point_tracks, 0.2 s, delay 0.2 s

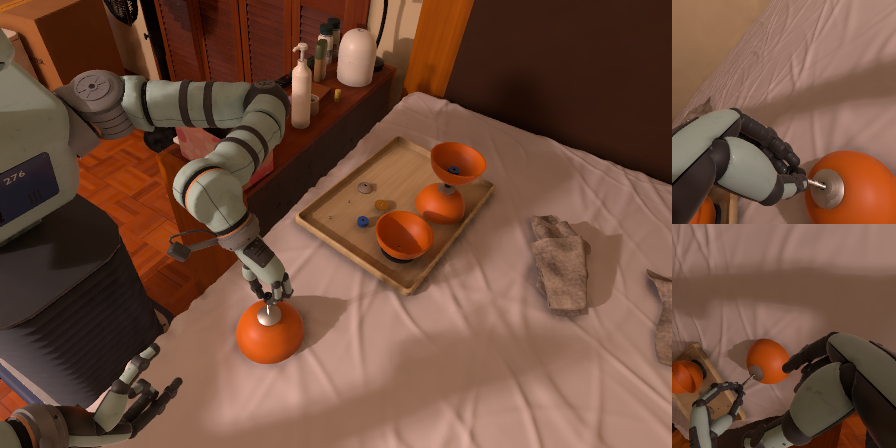R -207 176 471, 52 -60 61, 6 74 67, 45, tips 13 0 105, 13 78 106, 5 37 63. L -113 118 645, -9 67 74, -89 -39 24, 8, tips 14 -28 105, 18 -48 105, 4 -49 105. Base. Camera 687, 9 -67 -74
0: (68.4, 467.9, 0.398)
1: (151.9, 356.1, 0.450)
2: (171.3, 382.7, 0.493)
3: (0.013, 0.000, 0.105)
4: (0.013, 0.078, 0.106)
5: (0.005, 0.037, 0.063)
10: (263.1, 249.5, 0.557)
11: (259.0, 291.2, 0.648)
12: (273.7, 298.7, 0.642)
13: (0.014, -0.028, 0.105)
14: (0.018, -0.048, 0.105)
15: (0.004, -0.049, 0.105)
base: (0.000, 0.000, 0.000)

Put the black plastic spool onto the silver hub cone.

0: (68.3, 467.9, 0.398)
1: (151.9, 356.0, 0.450)
2: (171.2, 382.8, 0.493)
4: (0.013, 0.079, 0.106)
10: (263.0, 250.1, 0.558)
11: (261.0, 292.7, 0.649)
12: (271.4, 297.9, 0.644)
13: (0.015, -0.036, 0.103)
14: (0.018, -0.044, 0.103)
15: (0.004, -0.046, 0.104)
